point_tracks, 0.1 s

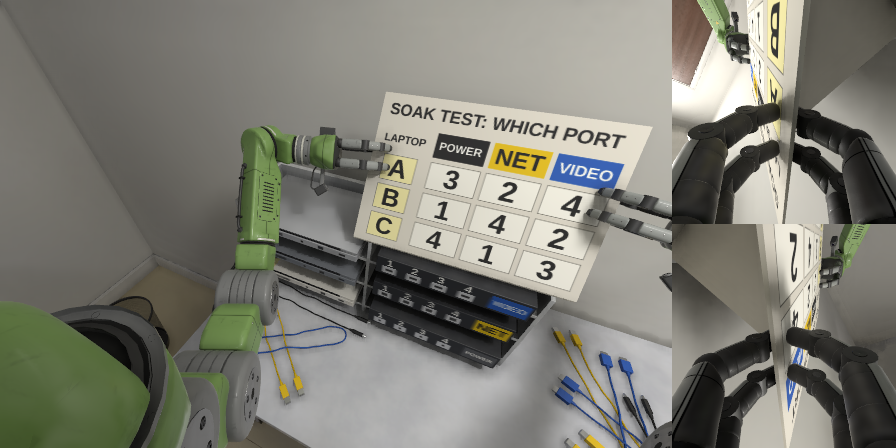R 440 -32 483, -75 -41 51, -58 4 -82, 0, tips 18 -6 145, 18 9 145, -18 9 146, -18 -6 146. L 97 -135 596, 99 11 -7, 9 -19 98, 0, tips 18 5 145, 18 -10 145, -18 -10 145, -18 5 145. Base. Head 25 41. Camera 1520, 0 -75 -66
0: (703.4, 234.7, 0.421)
1: (600.6, 203.4, 0.491)
2: (602.6, 203.2, 0.474)
3: (0.018, -0.006, 0.145)
4: (0.018, 0.009, 0.145)
5: (-0.018, 0.009, 0.146)
6: (-0.018, -0.006, 0.146)
10: (324.4, 151.3, 0.604)
11: (382.3, 156.9, 0.605)
12: (383.0, 156.5, 0.586)
13: (0.018, 0.005, 0.145)
14: (0.018, -0.010, 0.145)
15: (-0.018, -0.010, 0.145)
16: (-0.018, 0.005, 0.145)
base: (0.000, 0.000, 0.000)
head: (0.433, 0.722)

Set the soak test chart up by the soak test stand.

0: (701.8, 234.7, 0.422)
1: (599.3, 203.7, 0.493)
2: (601.4, 203.5, 0.476)
3: (0.018, -0.007, 0.145)
4: (0.018, 0.011, 0.145)
5: (-0.018, 0.011, 0.146)
6: (-0.018, -0.007, 0.146)
10: (325.1, 152.0, 0.605)
11: (382.8, 157.8, 0.608)
12: (383.6, 157.4, 0.587)
13: (0.018, 0.006, 0.144)
14: (0.018, -0.011, 0.145)
15: (-0.018, -0.011, 0.145)
16: (-0.018, 0.006, 0.144)
